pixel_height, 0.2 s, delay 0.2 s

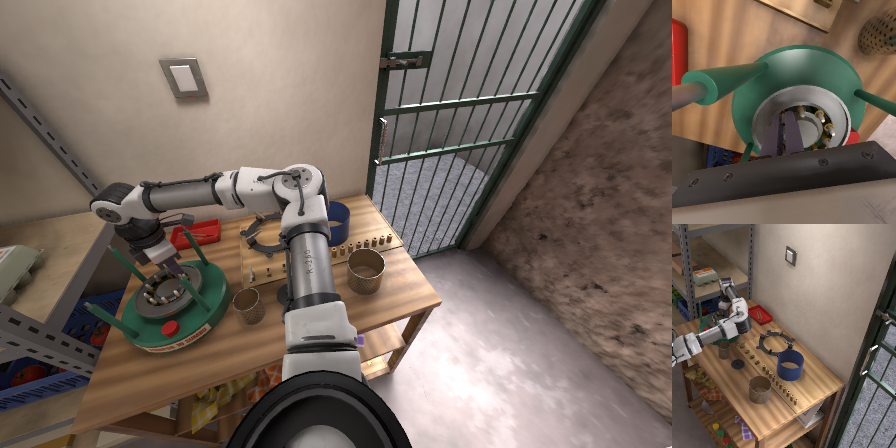R -422 494 350, 0 100 1, 78 0 -62, 5. Base. Camera 616, 0 68 73, 100 0 0

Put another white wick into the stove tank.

R176270118500500500510 B500500500
